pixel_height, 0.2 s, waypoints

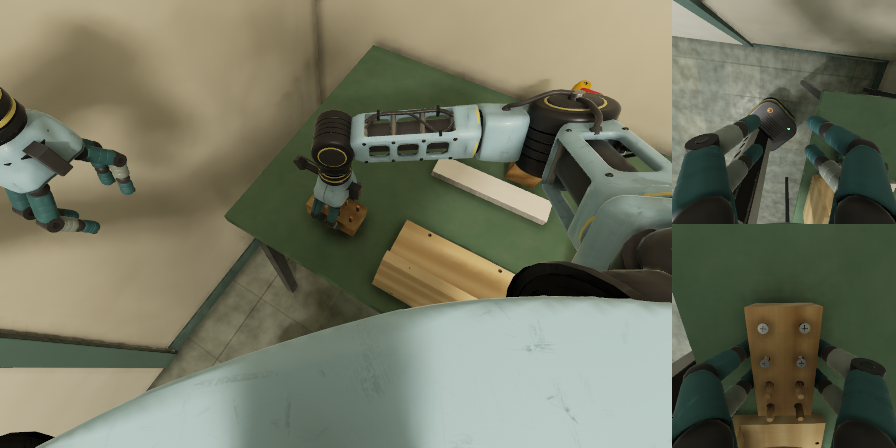R 2 579 320, 2 100 0, 52 -1 86, 53, tips 19 -34 130, 19 34 131, -19 34 131, -19 -34 131. L -319 344 203, 0 100 0, 43 1 90, 48, tips 18 32 131, 19 -32 131, -19 -32 131, -19 32 131. Base. Head -17 64. Camera 626, 0 90 44, 100 0 0

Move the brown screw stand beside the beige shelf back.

R335209038500501502486t500531490i500453478m500452479r500547479 L096199282500500500501t500500500i500499500m500499500r500501500 B501501500
